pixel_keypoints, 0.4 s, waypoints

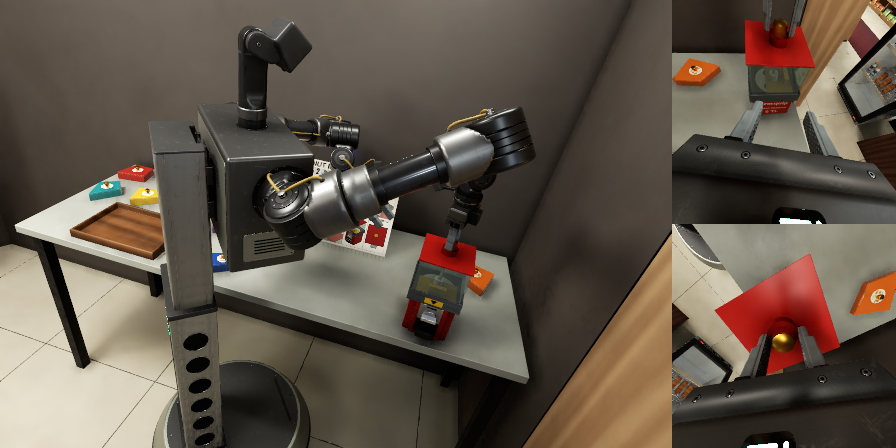R 315 49 1046, -12 84 52, 55 -38 74, 39. L 139 -13 1110, 59 81 -8, -59 36 -72, 57. Base. Camera 841, 13 -84 -52

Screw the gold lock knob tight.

R628468500621535498609517502 L522442500
